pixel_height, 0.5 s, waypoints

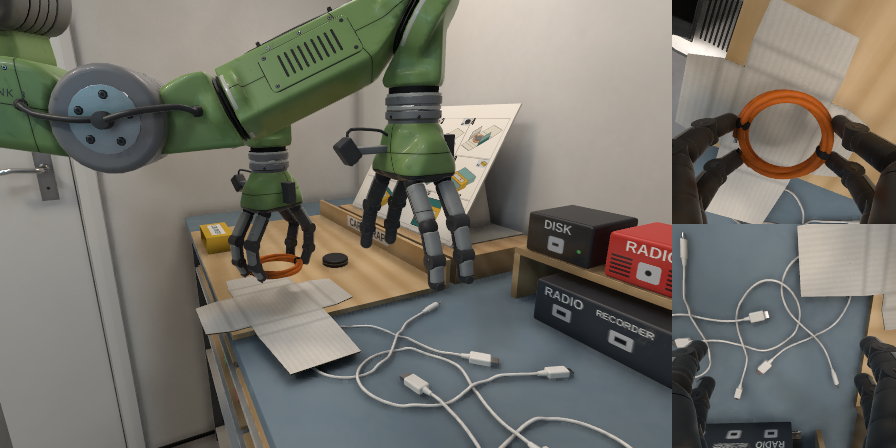R 83 161 451, 0 100 0, -40 0 91, 126, tips 18 -74 147, 18 74 147, -18 74 147, -18 -74 147. L -102 230 615, 0 100 1, 66 -1 75, 79, tips 19 47 146, 18 -47 146, -18 -44 146, -18 46 146. Base. Camera 308, -1 27 96, 100 3 0

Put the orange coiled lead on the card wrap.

R409252147t500500500i500500500m500500500r500500500 L271273064499502500485t500489499i500520498m500518498r500479498
